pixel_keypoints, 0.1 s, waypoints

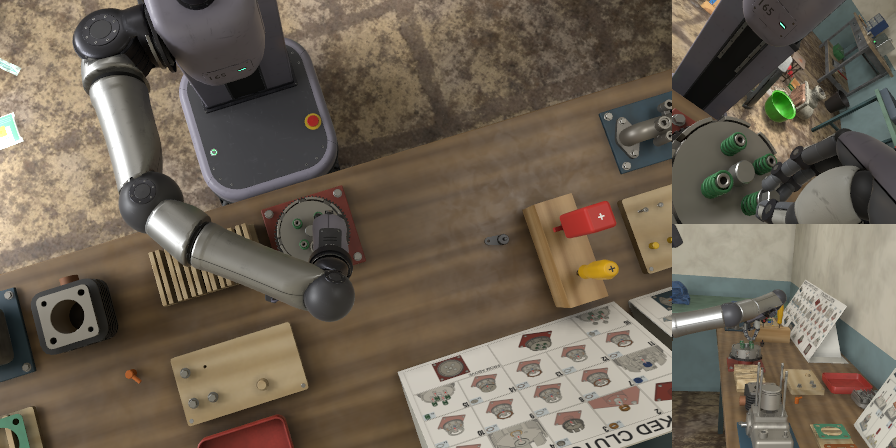R -19 22 1007, 0 11 99, 2 -99 11, 6, tips 12 30 105, 20 48 105, 5 50 105, -8 36 48. Base. Camera 1122, 0 -11 -99

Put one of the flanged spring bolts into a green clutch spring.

R487507502485526502489509501t499509497i500499499m500493497r500500501 B500500500
